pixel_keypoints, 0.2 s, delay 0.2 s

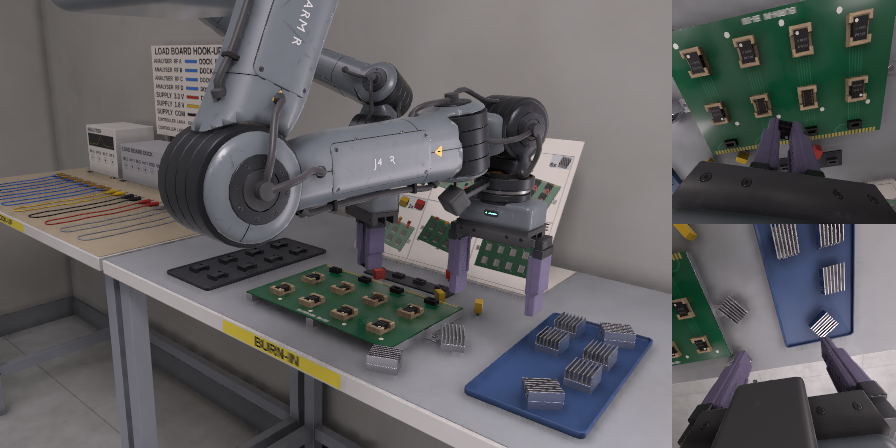R 200 86 753, -1 96 26, 74 19 -65, 94. L 57 60 1013, -1 96 27, -44 -24 86, 16. Base. Camera 403, 1 -96 -26

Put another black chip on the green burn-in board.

R664462500 L538462471529565467544572476
